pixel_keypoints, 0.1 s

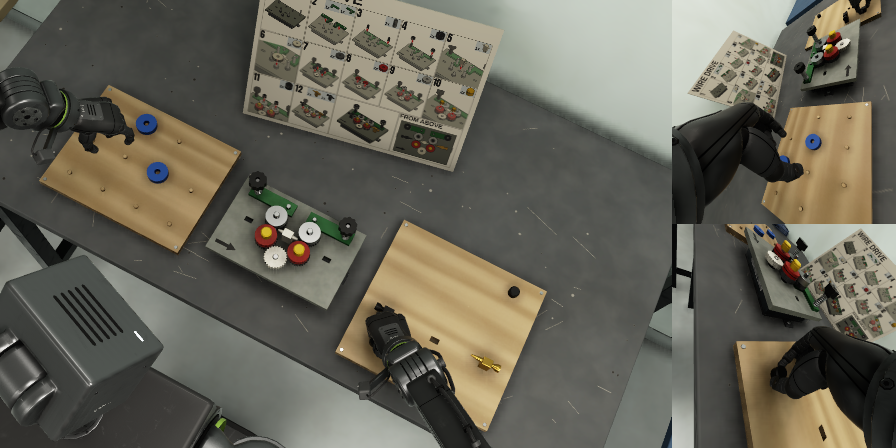R 67 202 1411, -9 34 94, -29 -91 30, 6, tips 13 26 104, 13 53 105, 5 37 55, -8 33 49, -18 33 44. L -375 -133 1361, -8 36 93, -95 26 -18, 28, tips 12 -12 104, 12 -67 105, 5 -37 62, -8 -34 55, -18 -33 50. Base. Camera 1396, 8 -36 -93

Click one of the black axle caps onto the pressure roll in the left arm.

R548645486540677488536660487t501508498i501492498m500500499r500501498l500501499 L262327500261386500292374500t500500500i500500500m500500500r500500499l501500499 B500500500
